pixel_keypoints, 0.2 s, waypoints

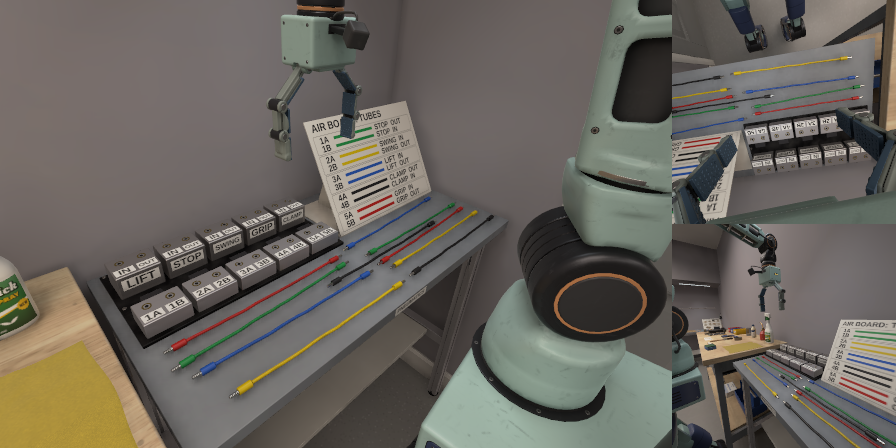R -29 -123 580, -4 85 52, -64 37 -67, 138. Base. Camera 518, 4 -85 -52

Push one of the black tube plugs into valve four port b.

R484268513514371506446405513
